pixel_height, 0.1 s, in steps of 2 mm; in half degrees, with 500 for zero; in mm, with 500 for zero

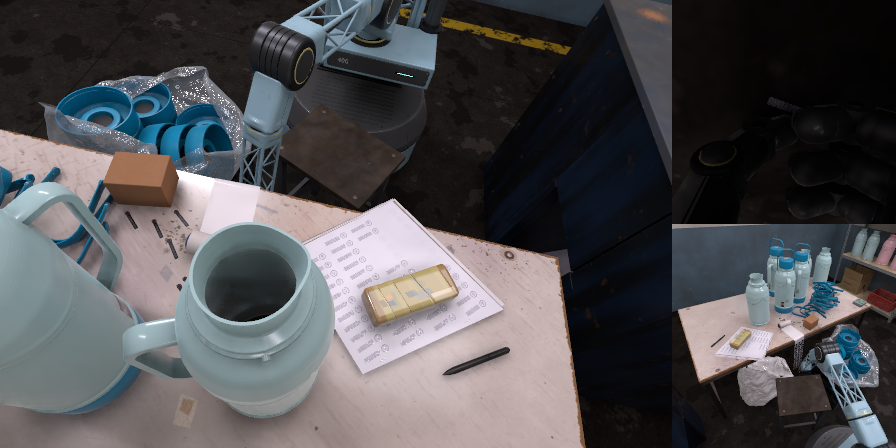R -93 1213 582, 15 99 7, -51 1 86, 0, tips 0 1 176, 30 15 133, 0 14 132, -30 15 132. Camera 1237, 10 85 51, 99 -12 0

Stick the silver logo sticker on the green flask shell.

R267254011500502502500t500498501i500499500m500500500r500500500
